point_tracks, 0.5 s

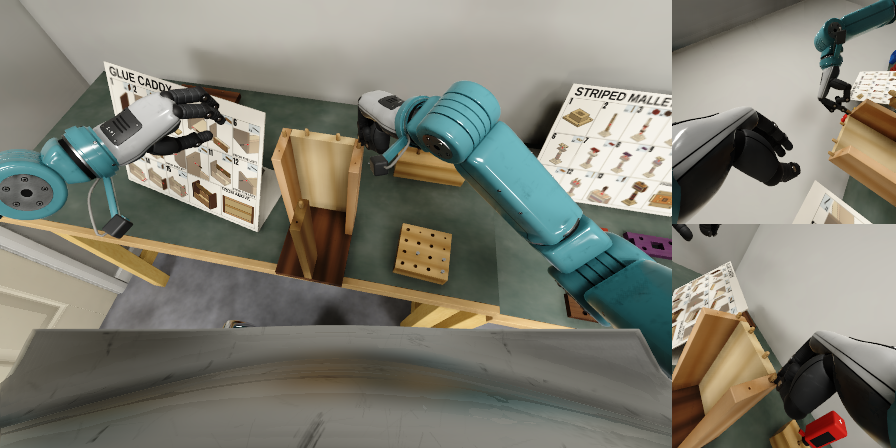R 51 -151 533, -16 27 95, -38 -91 19, 0, tips 21 44 80, 17 49 125, 6 44 74. L -193 -150 448, 42 -26 87, -62 62 48, 21, tips 15 -29 124, 21 -65 126, 4 -65 126. Base. Head 0 62. Camera 1478, 0 -47 -88
0: (384.5, 95.2, 0.419)
1: (365.3, 144.9, 0.531)
2: (360.9, 135.6, 0.535)
3: (0.021, 0.044, 0.080)
4: (0.017, 0.049, 0.125)
5: (0.006, 0.044, 0.074)
10: (127.7, 121.8, 0.343)
11: (203.3, 135.5, 0.458)
12: (214.3, 114.7, 0.438)
13: (0.015, -0.029, 0.124)
14: (0.021, -0.065, 0.126)
15: (0.004, -0.065, 0.126)
base: (0.000, 0.000, 0.000)
head: (0.000, 1.084)

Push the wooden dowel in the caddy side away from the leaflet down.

0: (380.0, 106.4, 0.430)
1: (362.8, 154.1, 0.542)
2: (358.4, 145.0, 0.546)
3: (0.021, 0.045, 0.080)
4: (0.017, 0.051, 0.125)
10: (127.5, 121.8, 0.344)
11: (203.1, 135.6, 0.459)
12: (214.0, 114.6, 0.439)
